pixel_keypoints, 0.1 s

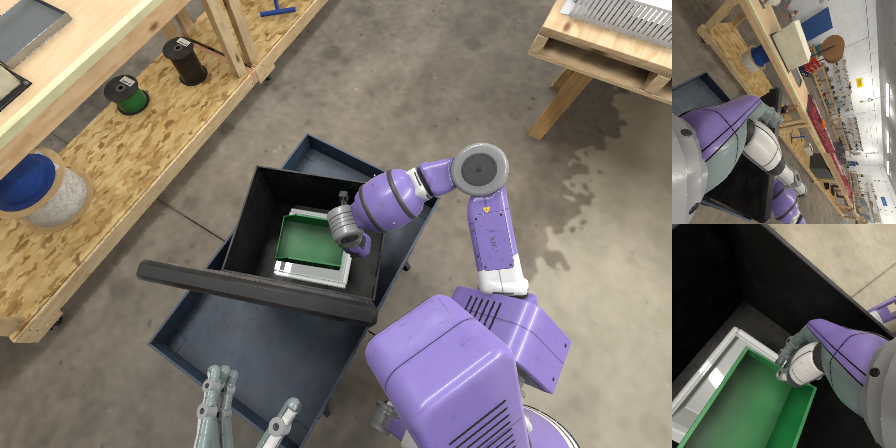R 22 59 947, -47 21 86, 87 29 40, 1, tips 14 42 124, 24 57 124, 6 58 125, -10 43 56. L -95 186 369, 27 -90 33, 84 5 -54, 96, tips 15 12 123, 21 -106 124, 4 -106 125, -13 -107 122. Camera 1762, -6 -37 -93

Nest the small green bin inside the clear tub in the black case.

R530522512506531513510533509t501514495i499495499m499491495r500500500 L371899500
